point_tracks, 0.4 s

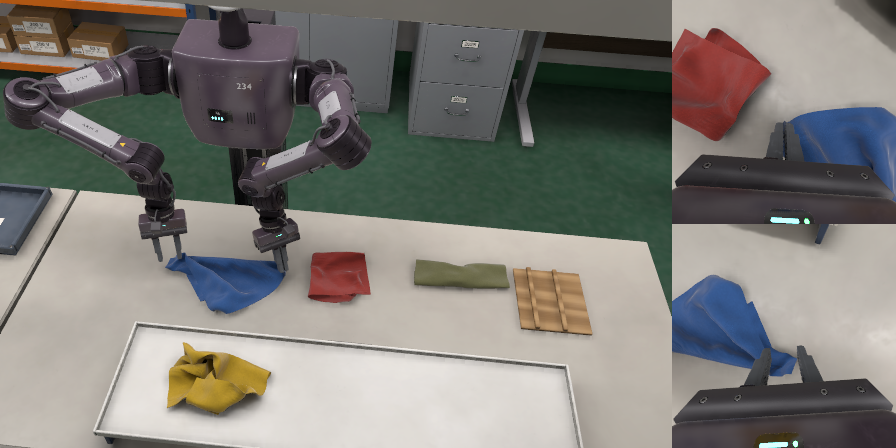R -428 79 1617, 2 82 57, -97 14 -18, 36. L -141 113 1664, 13 87 47, -88 32 -35, 3. Base. Camera 2130, 3 -69 -72
0: (160.4, 214.9, 1.549)
1: (179.8, 252.0, 1.622)
2: (157.3, 255.3, 1.612)
10: (273.6, 226.2, 1.608)
11: (277.8, 267.1, 1.661)
12: (285.6, 264.1, 1.668)
base: (0.000, 0.000, 0.000)

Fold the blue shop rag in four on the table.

0: (172.5, 226.4, 1.521)
1: (193.3, 261.3, 1.600)
2: (171.5, 268.5, 1.581)
10: (273.7, 226.1, 1.608)
11: (277.5, 267.2, 1.660)
12: (286.1, 263.9, 1.669)
